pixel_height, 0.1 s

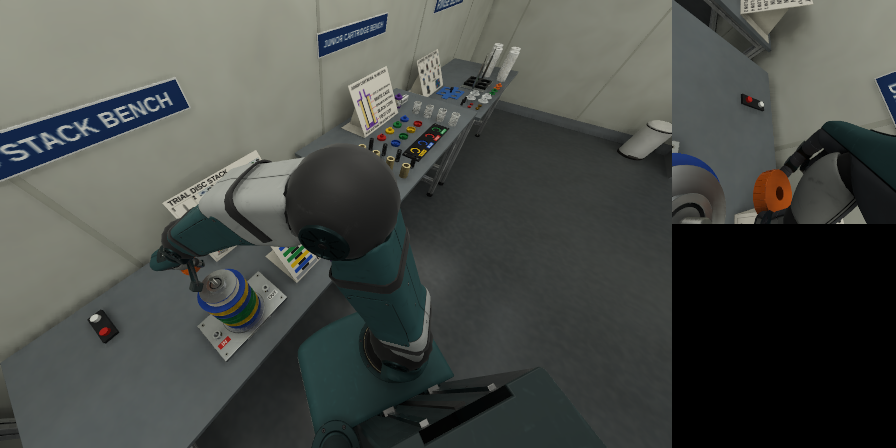R -395 540 282, -4 94 34, -100 -1 -9, 26, tips 15 17 124, 15 71 125, 7 45 63. Base. Camera 850, 0 79 62, 100 0 0

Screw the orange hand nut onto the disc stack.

R196268328500499499485t500512498i502488498m500500500 B500500500
